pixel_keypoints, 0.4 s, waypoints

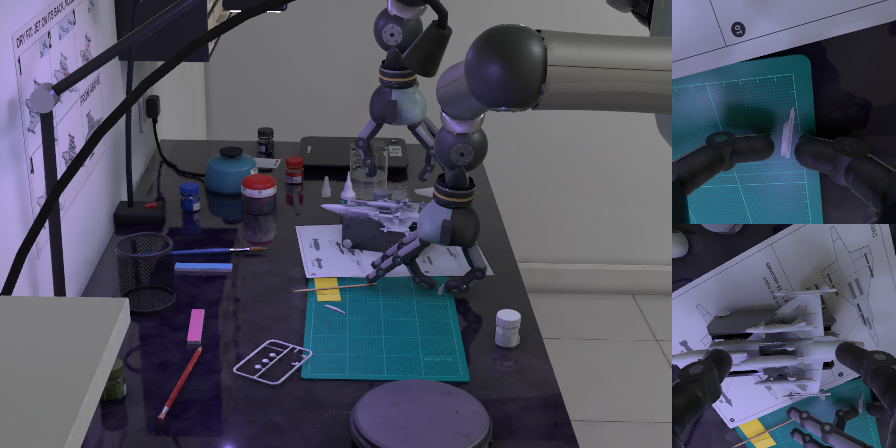R 101 -89 1677, 2 91 41, 96 9 -25, 68, tips 0 -44 145, 23 102 130, 0 42 146, -23 100 132. L 157 99 1551, -9 90 42, 97 17 -17, 11, tips 0 16 129, 23 -103 129, 0 -13 131, -23 -102 129. Base. Camera 1476, 1 -91 -41

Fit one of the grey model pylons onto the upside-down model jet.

R560314500534415500586421500i500500499m500500500r500503498 L612491501610599501594595501t500496500i500500500m500503500r500499500 B500500500
